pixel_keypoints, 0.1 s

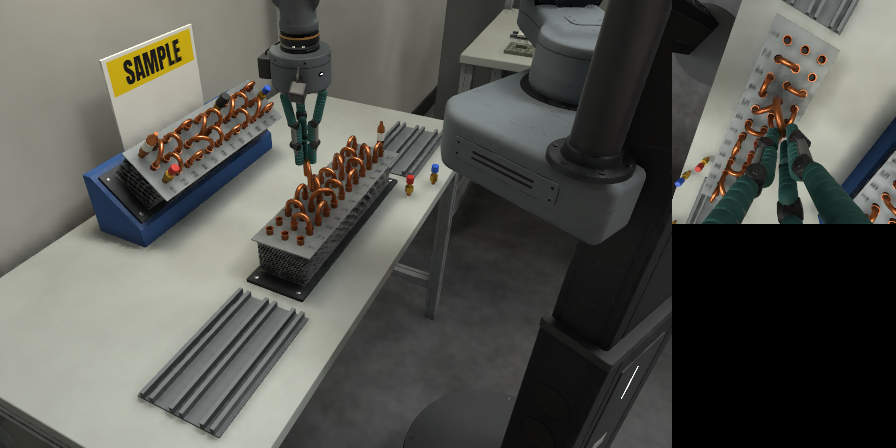R -57 -125 978, 1 80 60, -74 41 -54, 11. Base. Camera 678, 0 -80 -60

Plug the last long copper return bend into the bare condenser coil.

R445321467454413467446418472 B500500500
